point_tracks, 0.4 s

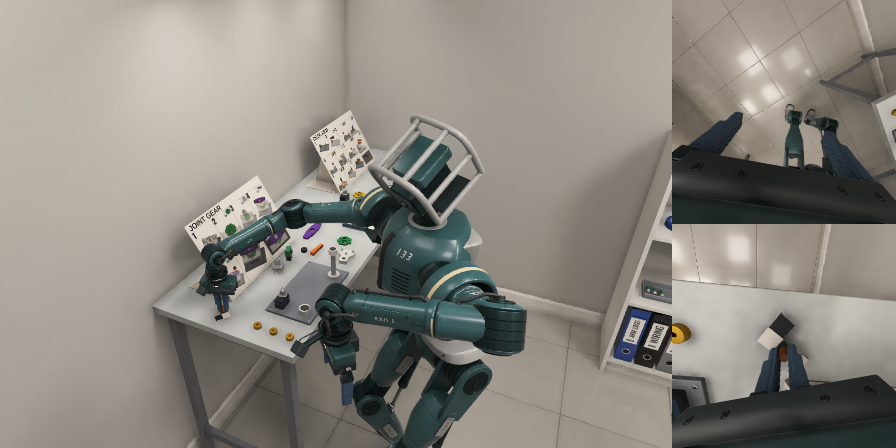R -374 275 1618, 3 85 52, -99 -5 13, 12. L 3 330 1050, 2 85 52, -32 -49 81, 110. Base. Camera 1096, -3 -85 -52
0: (216.7, 277.3, 1.556)
1: (226.8, 306.4, 1.616)
2: (217.7, 305.8, 1.620)
10: (335.0, 335.7, 0.987)
11: (327.1, 355.1, 1.103)
12: (346.7, 400.2, 0.997)
base: (0.000, 0.000, 0.000)

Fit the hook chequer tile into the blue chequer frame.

0: (214.4, 267.1, 1.535)
1: (223.0, 296.9, 1.596)
2: (217.1, 296.5, 1.599)
